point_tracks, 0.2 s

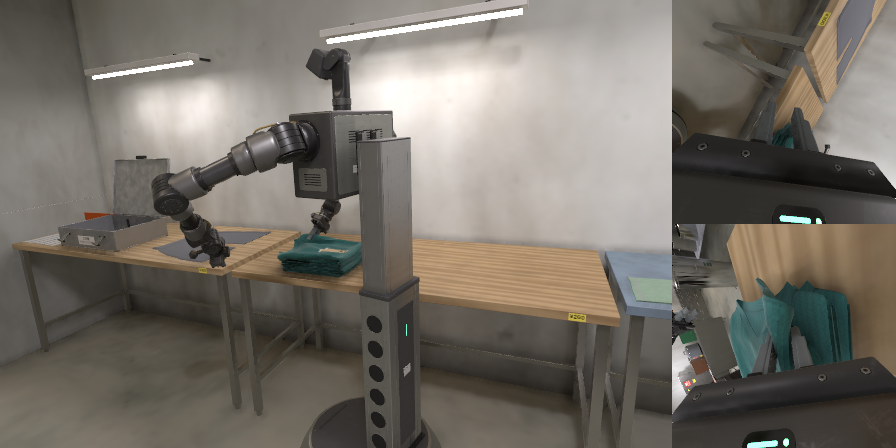R -126 78 2144, -50 81 -29, 36 50 79, 20. L -459 149 1742, -1 42 91, -7 -90 42, 23. Base. Camera 646, -6 -97 -23
0: (322.2, 219.2, 2.180)
1: (308.3, 236.6, 2.129)
2: (311.5, 240.4, 2.160)
10: (215.0, 248.9, 1.633)
11: (222.5, 254.8, 1.751)
12: (222.1, 264.7, 1.733)
base: (0.000, 0.000, 0.000)

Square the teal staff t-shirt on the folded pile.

0: (324.3, 220.9, 2.185)
1: (308.6, 236.1, 2.129)
2: (311.5, 240.7, 2.158)
10: (215.0, 248.9, 1.633)
11: (222.4, 254.8, 1.751)
12: (222.0, 264.7, 1.733)
